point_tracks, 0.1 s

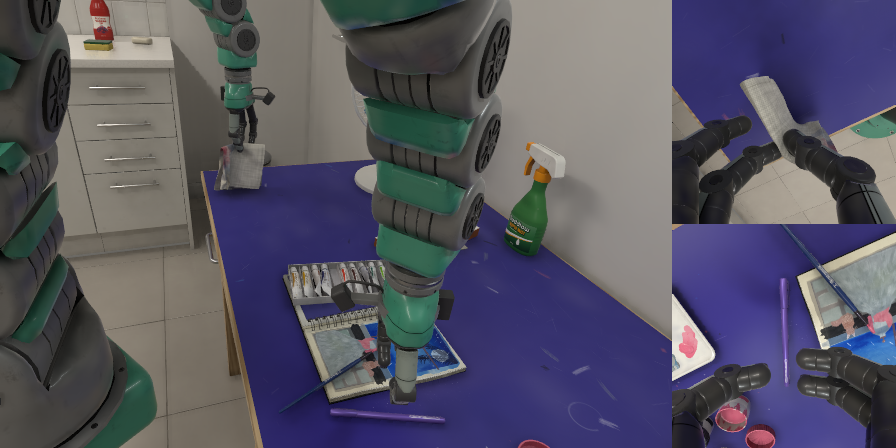R 70 185 528, -6 86 50, 2 -50 86, 19, tips 0 -19 129, 12 17 131, -12 18 131. L -229 -193 1056, -6 87 49, -20 47 -86, 12, tips 0 8 147, 12 -35 147, -12 -7 146. Camera 498, 7 -86 -50
0: (407.8, 299.3, 0.467)
1: (394.6, 389.7, 0.511)
2: (391.5, 363.5, 0.545)
3: (0.000, -0.019, 0.129)
4: (0.012, 0.017, 0.131)
5: (-0.012, 0.018, 0.131)
10: (238.0, 92.6, 0.997)
11: (237.7, 145.1, 1.042)
12: (242.8, 141.0, 1.070)
13: (0.000, 0.008, 0.147)
14: (0.012, -0.035, 0.147)
15: (-0.012, -0.007, 0.146)

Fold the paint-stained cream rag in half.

0: (407.9, 299.2, 0.467)
1: (394.7, 389.6, 0.511)
2: (391.6, 363.5, 0.545)
10: (234.4, 86.7, 1.018)
11: (234.0, 138.2, 1.065)
12: (239.3, 134.4, 1.091)
13: (0.000, 0.007, 0.146)
14: (0.012, -0.036, 0.147)
15: (-0.012, -0.006, 0.146)
